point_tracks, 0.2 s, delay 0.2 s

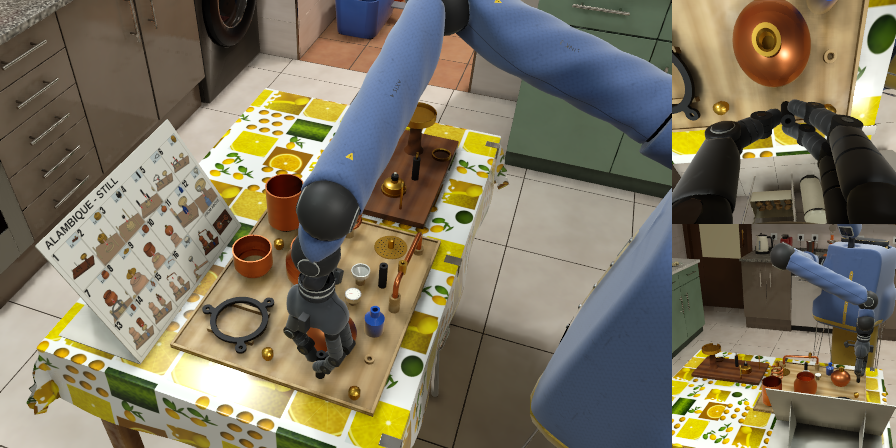R -32 239 1185, 0 74 67, 87 34 -36, 2, tips 0 -13 176, 15 14 178, -15 8 177. Base. Camera 1046, 0 -74 -67
0: (316.4, 311.8, 1.104)
1: (312.2, 352.4, 1.189)
2: (322.6, 357.3, 1.181)
3: (0.000, -0.013, 0.176)
4: (0.015, 0.014, 0.178)
5: (-0.015, 0.008, 0.177)
base: (0.000, 0.000, 0.000)

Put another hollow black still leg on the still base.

0: (316.4, 286.6, 1.064)
1: (312.6, 330.6, 1.148)
2: (322.4, 335.1, 1.141)
3: (0.000, -0.003, 0.172)
4: (0.015, 0.004, 0.174)
5: (-0.015, 0.002, 0.175)
